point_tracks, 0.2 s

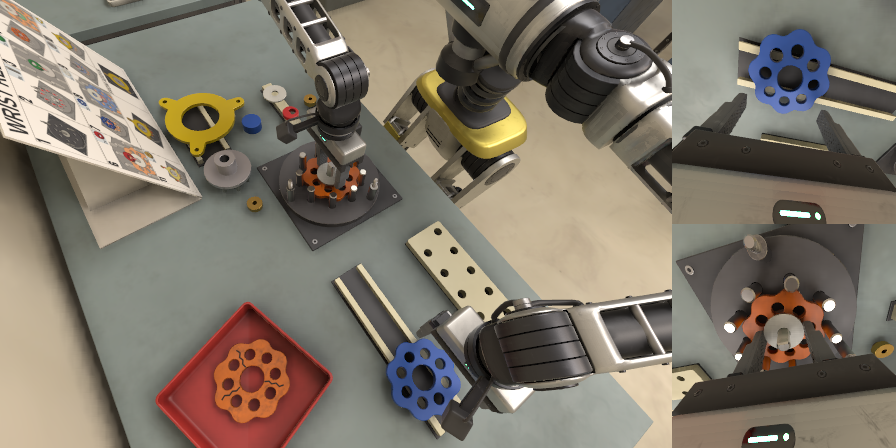R -10 -104 636, -8 45 89, -56 -76 33, 53. L 167 205 479, -8 45 89, -57 -75 33, 98. Base. Camera 566, 8 -45 -89
0: (335.2, 125.8, 0.530)
1: (340.4, 183.1, 0.624)
2: (320.0, 156.9, 0.648)
10: (489.3, 354.7, 0.372)
11: (421.6, 327.5, 0.498)
12: (476.8, 399.4, 0.460)
base: (0.000, 0.000, 0.000)

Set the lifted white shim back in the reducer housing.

0: (335.0, 127.0, 0.532)
1: (338.8, 182.1, 0.628)
2: (321.2, 159.6, 0.649)
